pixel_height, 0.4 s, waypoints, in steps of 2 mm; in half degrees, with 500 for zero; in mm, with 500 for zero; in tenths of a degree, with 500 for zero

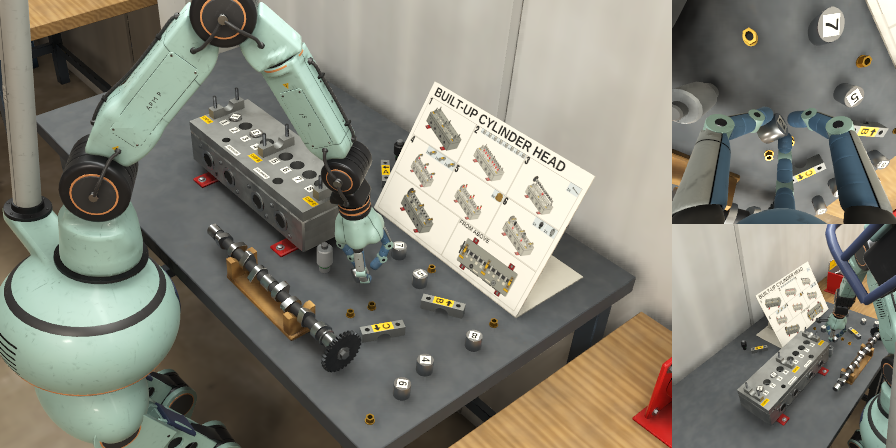R 72 1120 1270, 18 98 7, 77 -10 -63, 24, tips 0 -23 146, 12 7 143, -20 13 146. Base. Camera 1988, 1 62 78, 100 -1 0

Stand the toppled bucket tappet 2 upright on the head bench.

R366266435507471487485t500506498i500501500m506492497
